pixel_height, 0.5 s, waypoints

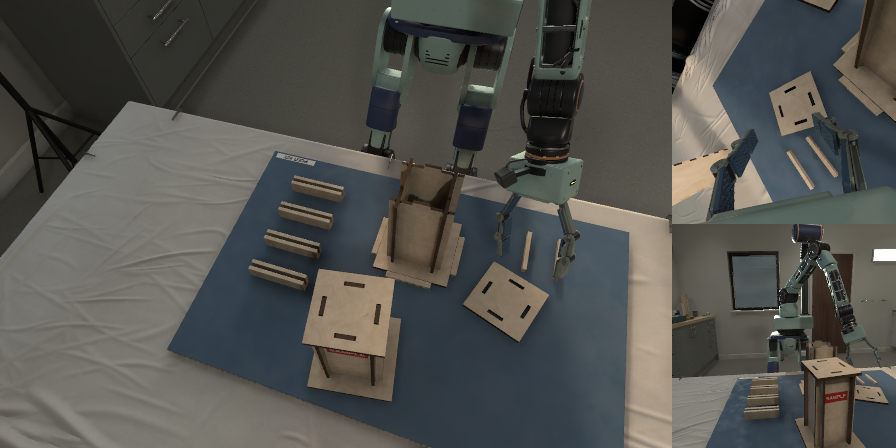R 291 726 369, -1 84 -54, -67 40 63, 95. Base. Camera 838, -6 85 53, 100 8 0

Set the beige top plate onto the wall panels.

R519276090532493490511
